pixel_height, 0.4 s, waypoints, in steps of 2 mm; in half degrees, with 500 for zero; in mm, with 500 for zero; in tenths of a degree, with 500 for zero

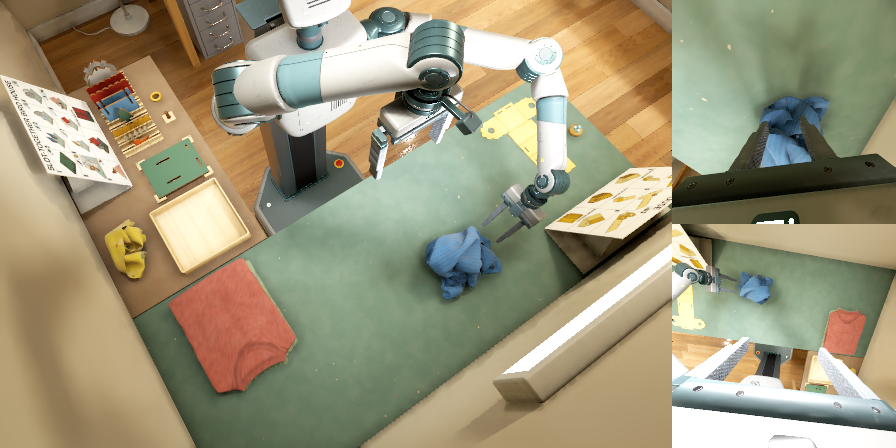R 136 740 422, 0 100 0, -83 0 -55, 128. L 516 1361 493, -36 90 -23, 55 0 -84, 57. Base. Camera 1452, 1 94 35, 100 -1 0

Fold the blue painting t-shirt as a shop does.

R405152356500500500500 L482238023495500508498 B500500500
